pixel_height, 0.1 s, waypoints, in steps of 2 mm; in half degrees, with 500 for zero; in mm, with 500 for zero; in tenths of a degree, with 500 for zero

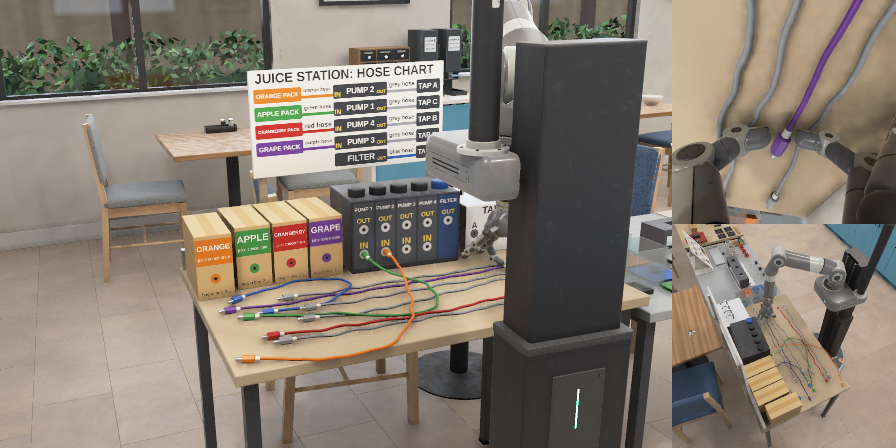R 454 703 1891, 7 99 11, -65 -4 76, 26, tips 0 -27 158, 30 125 157, 0 22 159, -30 119 162. Base. Camera 1508, -1 29 96, 100 2 0

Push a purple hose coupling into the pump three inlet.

R506267401500498500494t500501500i500500500m500494501r500506494 B500500499
